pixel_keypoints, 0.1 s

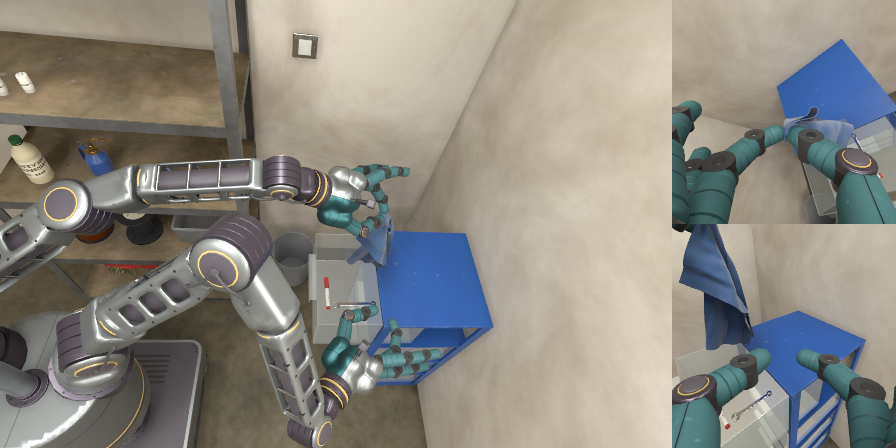R 128 270 1049, 53 -49 69, 81 54 -24, 36, tips 0 -34 232, 37 164 207, 0 30 234, -37 164 207. L 123 -32 1036, 68 19 70, -27 96 0, 0, tips 0 17 234, 37 -124 233, 0 -11 236, -37 -124 232. Camera 2049, 13 -58 -81

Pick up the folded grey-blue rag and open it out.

R523687500535631501553651499t500500500m500500500r500501500 L516466501545485497545475499t500483493i500499499m500521491r500499500
